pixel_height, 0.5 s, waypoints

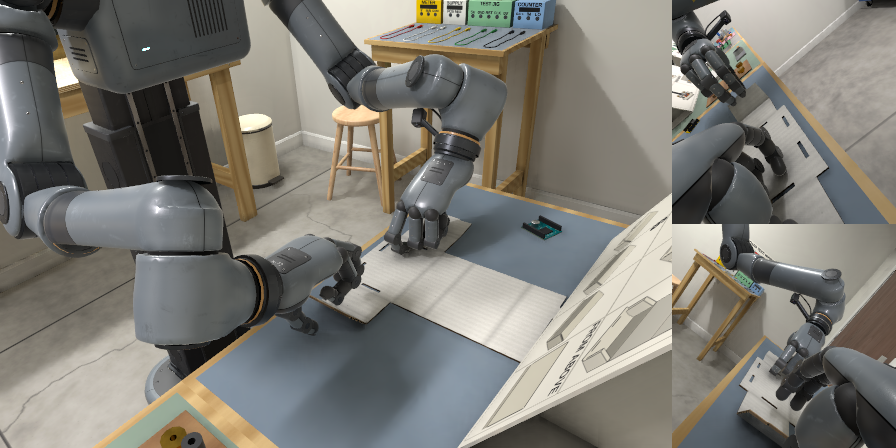R -42 377 449, 27 91 32, 59 -42 69, 56, tips 17 10 124, 27 82 125, 6 83 125, -13 40 67. L 93 416 605, 1 100 0, 66 -1 75, 26, tips 18 -17 107, 27 -76 109, 6 -44 75, -13 -40 67. Base. Camera 418, -4 52 85, 100 8 0

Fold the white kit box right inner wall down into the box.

R330303030500500500479t500511500i499490500m500488500r500500501 L420247000501500499504t500500500i501491504m500500500r500500500 B500500500
